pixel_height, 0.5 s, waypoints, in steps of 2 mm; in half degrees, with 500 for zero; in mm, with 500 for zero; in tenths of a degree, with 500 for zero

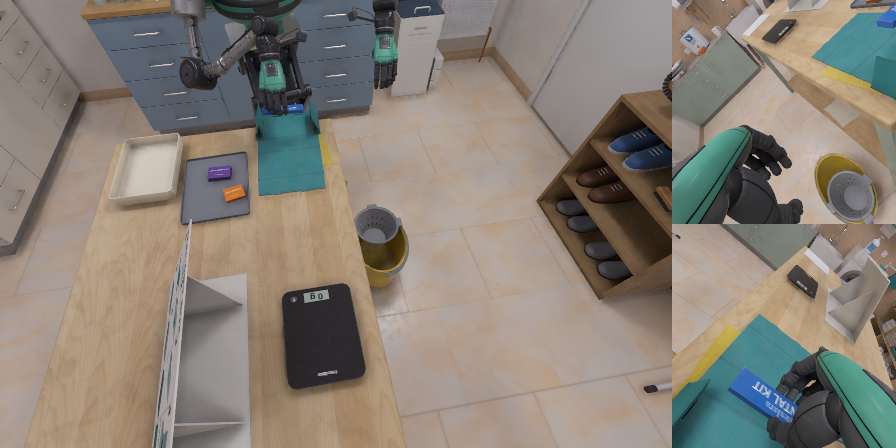R -183 657 882, 1 100 -1, 14 -1 -99, 25, tips 15 27 124, 21 67 125, 4 67 125, -13 66 122, -28 64 109. L 129 660 1021, 0 100 0, -1 0 100, 36, tips 15 -21 124, 21 -72 125, 4 -72 125, -13 -73 122, -28 -75 110. Base. Camera 1657, -2 83 55, 100 2 0

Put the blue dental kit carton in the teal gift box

R282097487501500501485t500517495i500489497m500496499r501496499l500499500 L377080498t500500500m500500500r500500500l500500500 B500500500
